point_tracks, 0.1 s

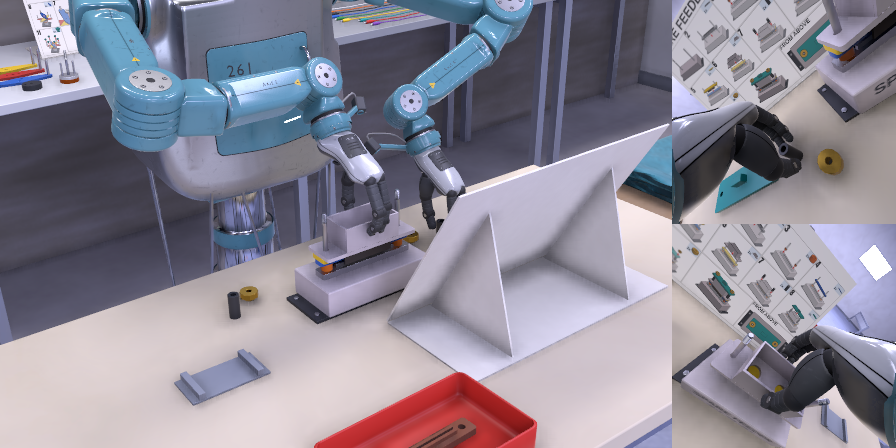R 44 -8 1336, 4 90 44, 55 35 -76, 54, tips 15 9 124, 24 77 125, 7 78 126. L 188 4 1522, 3 90 44, -67 -31 67, 28, tips 15 -25 124, 24 -68 126, 7 -68 125. Base. Camera 713, -3 -90 -44
0: (361.3, 145.9, 1.283)
1: (349.6, 209.9, 1.364)
2: (376.9, 226.1, 1.308)
3: (0.015, 0.009, 0.124)
4: (0.024, 0.077, 0.125)
5: (0.007, 0.078, 0.126)
10: (442.2, 162.8, 1.469)
11: (430.7, 221.1, 1.539)
12: (450.8, 229.4, 1.506)
13: (0.015, -0.025, 0.124)
14: (0.024, -0.068, 0.126)
15: (0.007, -0.068, 0.125)
base: (0.000, 0.000, 0.000)

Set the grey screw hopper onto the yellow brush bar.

0: (361.3, 146.5, 1.284)
1: (349.3, 210.2, 1.365)
2: (377.1, 226.8, 1.308)
3: (0.015, 0.008, 0.124)
4: (0.024, 0.079, 0.125)
5: (0.007, 0.079, 0.125)
10: (442.2, 162.8, 1.469)
11: (432.3, 221.8, 1.536)
12: (449.1, 228.7, 1.509)
13: (0.015, -0.029, 0.124)
14: (0.024, -0.062, 0.126)
15: (0.007, -0.064, 0.125)
